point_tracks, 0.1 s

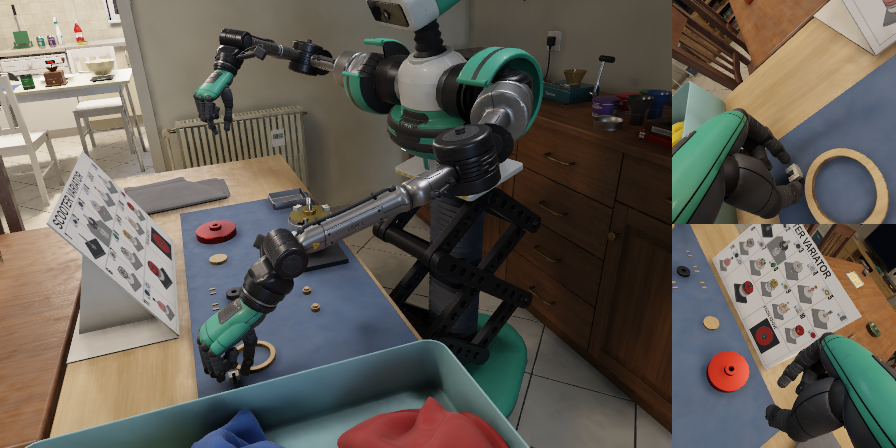R -289 -241 1283, 6 90 43, -60 38 -71, 11, tips 15 28 125, 15 65 126, 7 43 74, -10 40 66, -21 40 59. L -163 231 805, 7 90 42, 96 -18 23, 11, tips 15 -28 124, 15 -65 126, 6 -44 74, -10 -41 66, -22 -39 59. Base. Camera 572, -6 -90 -43
0: (211.5, 77.5, 1.231)
1: (224.2, 125.1, 1.294)
2: (214.8, 128.2, 1.272)
3: (0.015, 0.028, 0.125)
4: (0.015, 0.065, 0.126)
5: (0.007, 0.043, 0.074)
6: (-0.010, 0.040, 0.066)
7: (-0.021, 0.040, 0.059)
10: (218.3, 306.1, 0.755)
11: (240.9, 367.6, 0.809)
12: (220.8, 372.6, 0.802)
13: (0.015, -0.028, 0.124)
14: (0.015, -0.065, 0.126)
15: (0.006, -0.044, 0.074)
16: (-0.010, -0.041, 0.066)
17: (-0.022, -0.039, 0.059)
base: (0.000, 0.000, 0.000)

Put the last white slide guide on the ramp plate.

0: (211.5, 77.5, 1.231)
1: (224.2, 125.1, 1.294)
2: (214.7, 128.2, 1.271)
4: (0.015, 0.064, 0.126)
5: (0.006, 0.043, 0.074)
6: (-0.010, 0.040, 0.065)
10: (218.7, 308.7, 0.757)
11: (241.1, 369.9, 0.811)
12: (221.1, 374.9, 0.803)
16: (-0.010, -0.041, 0.065)
17: (-0.021, -0.039, 0.059)
